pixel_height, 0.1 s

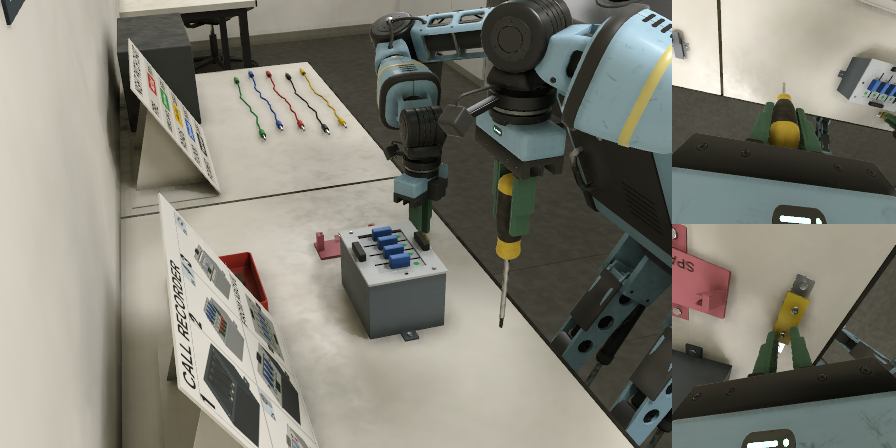R 136 676 1212, 0 100 0, 65 0 76, 18. L 183 390 721, 1 100 0, -26 0 97, 29. Base. Camera 702, -2 48 88, 100 4 0

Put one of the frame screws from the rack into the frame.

R419229023500503500499 L510215313500500500471 B500500500
